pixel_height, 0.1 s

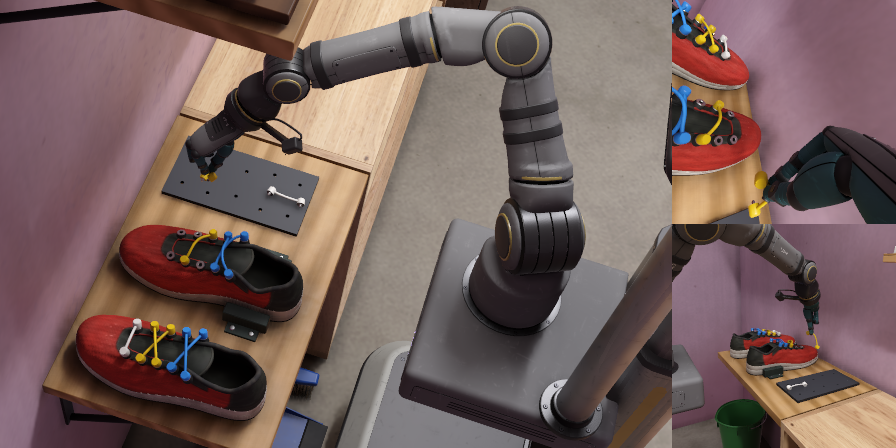R -41 1365 969, -4 99 11, -94 0 -35, 0, tips 14 34 106, 16 45 106, 5 37 55. Base. Camera 1515, 9 84 54, 99 -11 0

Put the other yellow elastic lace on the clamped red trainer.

R193183154514509505500t499509498i499489496m500500502 B500500500
